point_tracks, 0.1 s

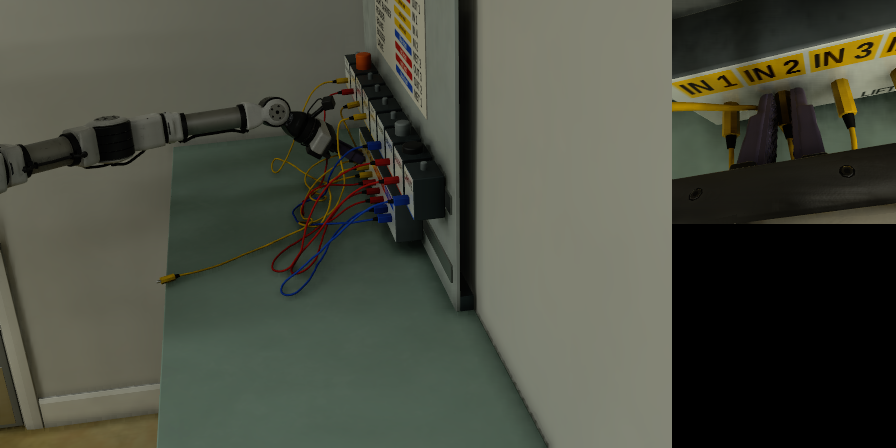R 50 -154 2160, 84 42 34, 14 42 -89, 13. Base. Camera 871, -6 -90 -43
0: (312.2, 132.0, 2.120)
1: (355.7, 153.2, 2.175)
2: (358.0, 158.3, 2.145)
base: (0.000, 0.000, 0.000)

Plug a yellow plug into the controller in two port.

0: (314.0, 132.8, 2.119)
1: (357.2, 152.8, 2.180)
2: (360.5, 160.2, 2.137)
